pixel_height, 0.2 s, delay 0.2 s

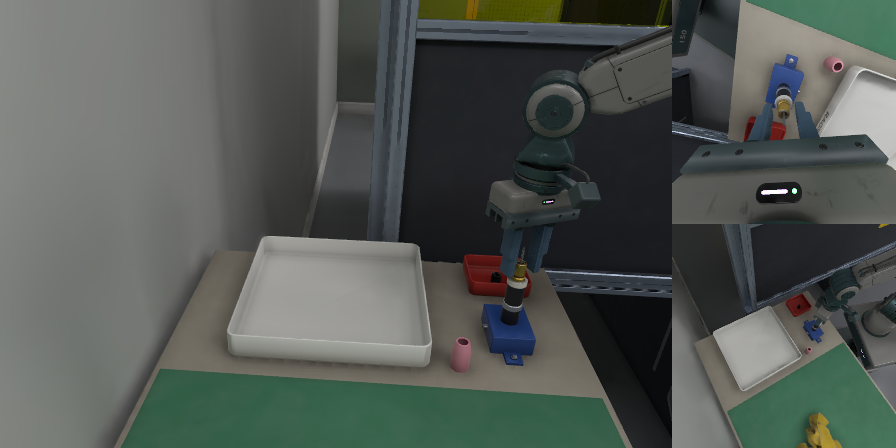R 264 396 648, -1 100 1, -95 0 -31, 31. Camera 523, 1 46 89, 100 -2 0

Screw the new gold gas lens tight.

R520263127500426499476
